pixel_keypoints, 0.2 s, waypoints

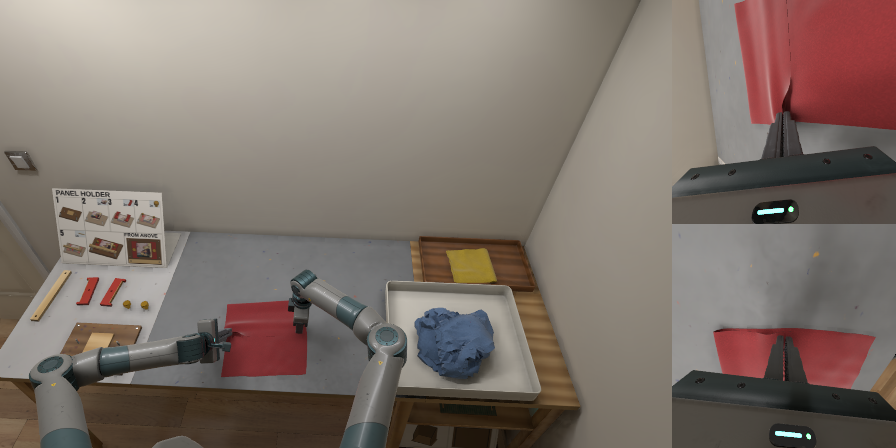R -128 366 1525, -12 70 70, -2 71 -71, 4. L -374 374 1504, 17 6 98, 9 99 -8, 2. Base. Camera 1349, 2 -71 -70

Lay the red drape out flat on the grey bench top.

R465625501463649503462661499 L376669501392662501391657500 B500500500
